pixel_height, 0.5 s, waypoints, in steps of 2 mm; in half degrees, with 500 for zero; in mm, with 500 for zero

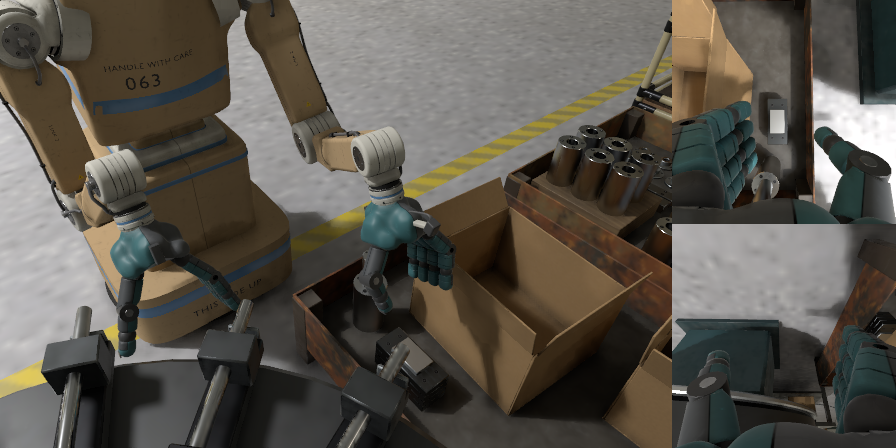R -280 722 572, 28 89 -37, 80 0 60, 156, tips 0 -96 181, 43 93 184, 14 93 184, -14 93 184, -43 93 184. L 136 723 646, 24 92 -32, -80 0 -60, 89, tips 0 59 180, 43 -56 184, 14 -56 184, -14 -56 184, -43 -56 184. Camera 1167, 0 66 75, 100 0 0

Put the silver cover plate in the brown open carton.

R182332199500500500500 L405301199500500500501t500501500i500499500m500499500r500499500l500499500
